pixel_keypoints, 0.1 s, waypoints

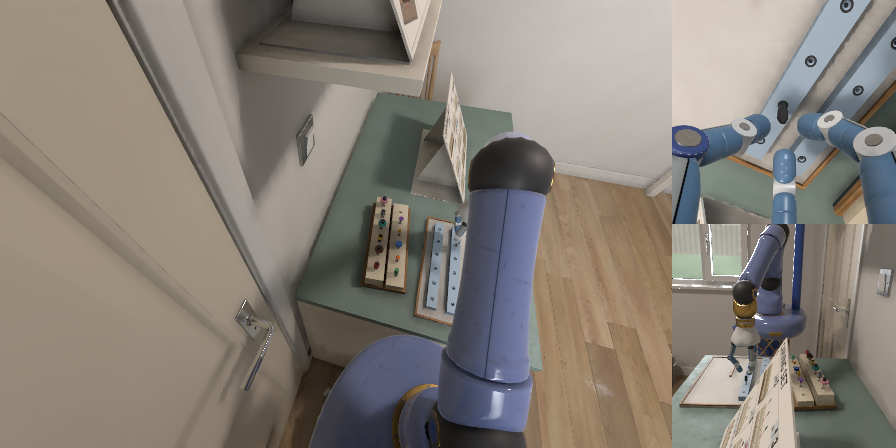R 378 31 848, 0 60 80, -96 -23 17, 24, tips 0 -20 146, 17 10 147, -17 10 147. Base. Camera 783, 0 -60 -80

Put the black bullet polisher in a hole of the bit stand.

R640479507630519507618514505t500500500i500500500m499500500
